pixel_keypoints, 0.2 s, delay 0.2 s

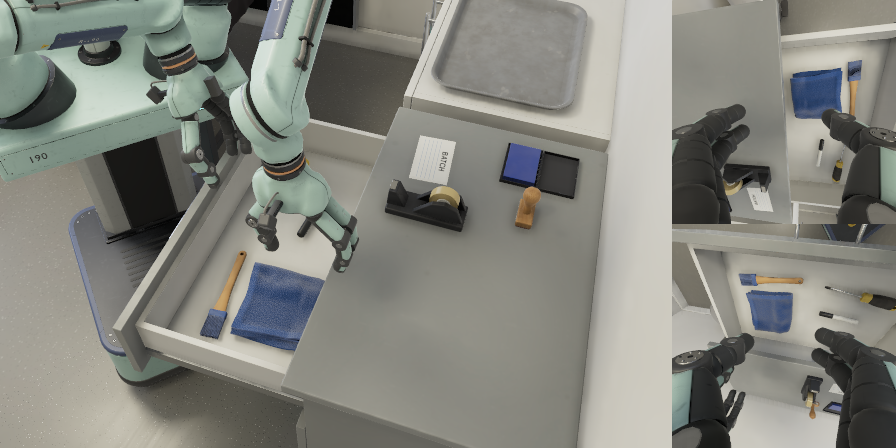R -196 -113 1139, 30 79 54, 32 -61 72, 79, tips 0 -51 176, 15 50 178, -15 50 178. L -47 38 1024, 13 66 74, -94 -16 31, 99, tips 0 62 177, 15 -60 178, -15 -60 178. Camera 1094, 0 -63 -78

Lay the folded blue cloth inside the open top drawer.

done
